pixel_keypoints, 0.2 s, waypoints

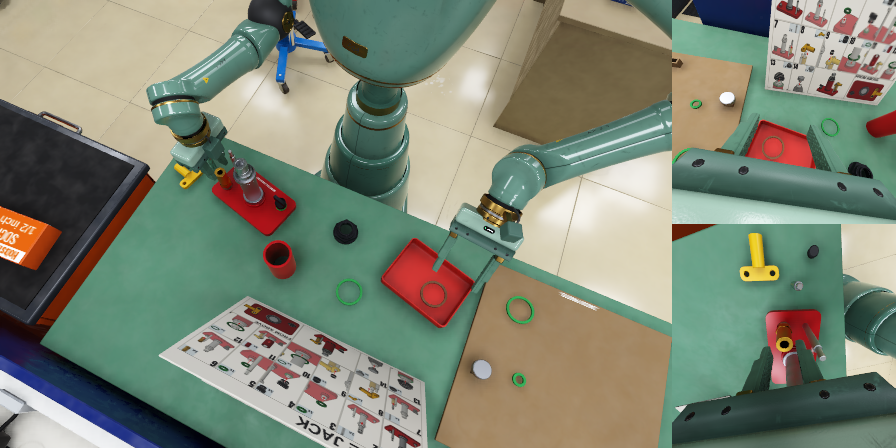R -266 -126 845, 6 39 92, 46 -83 32, 33. L 221 93 690, -38 84 39, -86 -48 18, 67. Base. Camera 853, 1 -37 -93

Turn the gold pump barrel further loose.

R359365499370424503390405495 L655490501598556500641591500 B500500500
